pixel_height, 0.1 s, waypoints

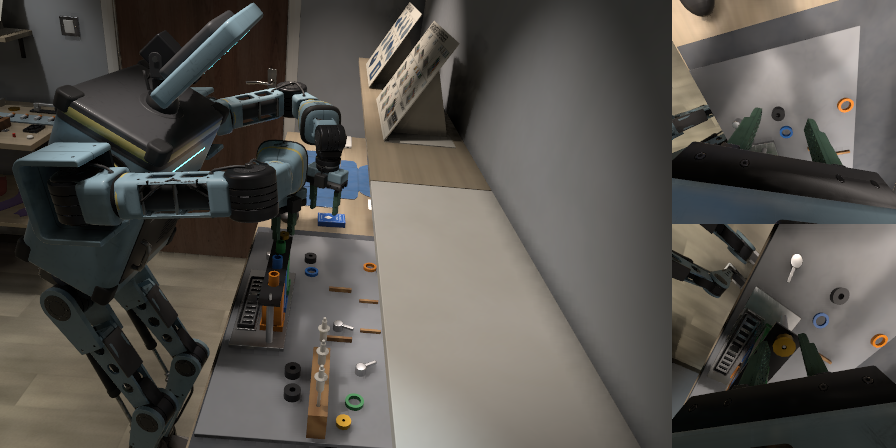R -79 675 1205, 1 100 0, 68 0 73, 40. L 23 670 1363, 0 100 0, 89 0 -45, 60. Base. Camera 831, 4 47 88, 100 -8 0

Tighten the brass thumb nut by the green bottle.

R283232157499420500500 L323207161499499500500 B500500500
